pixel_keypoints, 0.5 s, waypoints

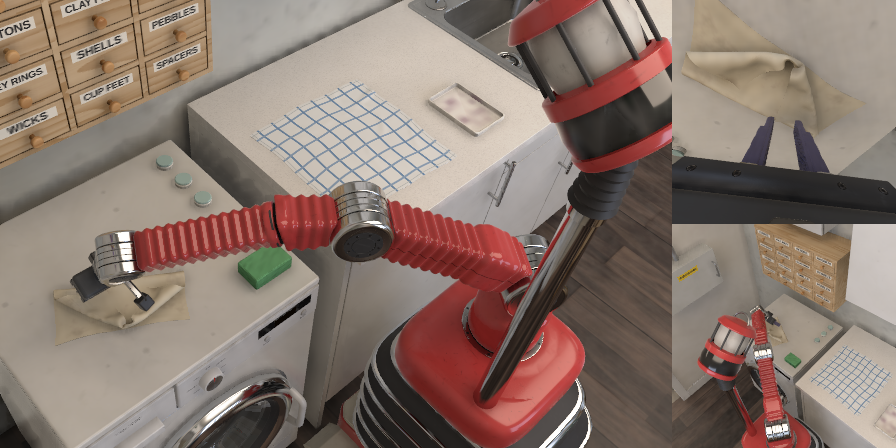R -472 124 1454, -41 25 88, -74 47 -48, 34. Camera 2120, 10 -65 -76

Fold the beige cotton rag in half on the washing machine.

R273577511278583510253603510
